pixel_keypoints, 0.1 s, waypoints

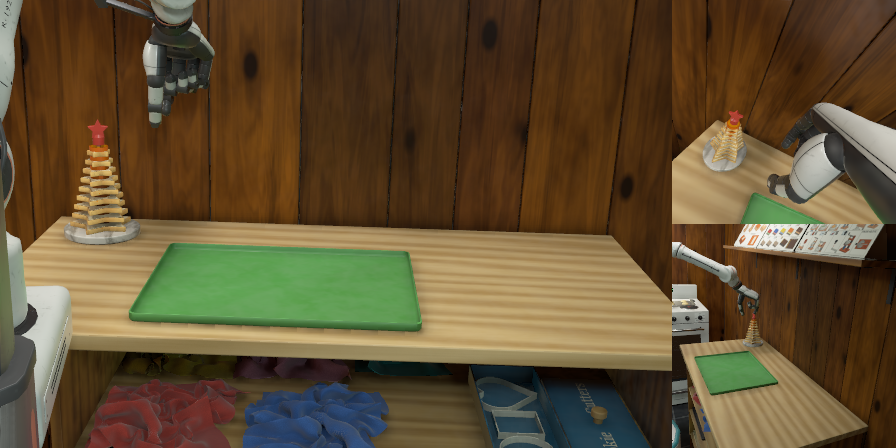R -322 -208 1661, -17 92 36, 6 -36 93, 35, tips 21 28 176, 21 106 178, 9 62 105, -14 57 94, -30 56 85. Base. Camera 573, 3 -96 -29

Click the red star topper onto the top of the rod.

R342237487332338488339330485t500500500i500500500m500501499l500500500 B501500500
